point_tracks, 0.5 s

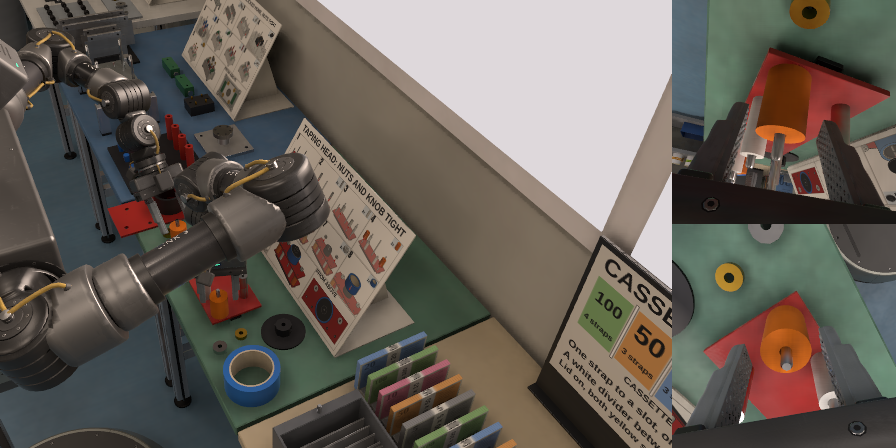R -230 138 1316, -6 74 67, -98 7 -16, 52. L -351 -2 1469, 35 92 17, 77 -39 51, 52. Camera 1064, 6 -75 -66
0: (214.1, 249.4, 1.236)
1: (236.4, 291.5, 1.322)
2: (199.4, 294.8, 1.310)
10: (153.4, 171.2, 1.449)
11: (189.7, 215.9, 1.488)
12: (160.4, 228.6, 1.451)

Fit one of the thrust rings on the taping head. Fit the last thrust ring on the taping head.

0: (232.7, 263.4, 1.208)
1: (250.4, 304.2, 1.296)
2: (220.1, 310.3, 1.280)
10: (151.5, 161.7, 1.430)
11: (178.7, 207.5, 1.494)
12: (155.4, 217.2, 1.465)
